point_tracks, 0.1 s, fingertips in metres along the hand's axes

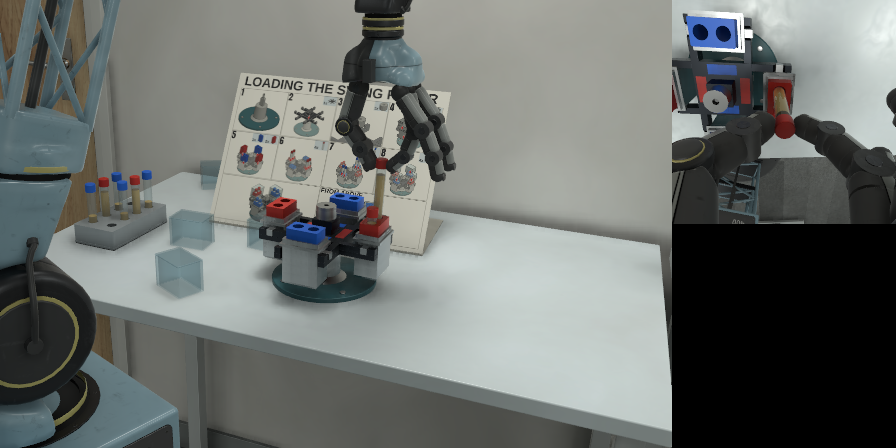R 69 -100 1109, 1 94 33, 92 12 -37, 13, tips 0 -19 175, 30 94 176, 0 17 178, -30 95 176. Base. Camera 514, 3 -93 -36
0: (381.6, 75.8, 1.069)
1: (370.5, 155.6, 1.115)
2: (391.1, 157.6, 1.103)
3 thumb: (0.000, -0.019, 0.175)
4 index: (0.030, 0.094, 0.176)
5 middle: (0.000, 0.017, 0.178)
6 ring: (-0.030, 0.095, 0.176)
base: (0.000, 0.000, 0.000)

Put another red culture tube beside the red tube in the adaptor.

0: (381.2, 79.7, 1.071)
1: (374.0, 159.6, 1.115)
2: (386.8, 160.8, 1.107)
3 thumb: (0.000, -0.013, 0.173)
4 index: (0.030, 0.094, 0.177)
5 middle: (0.000, 0.007, 0.174)
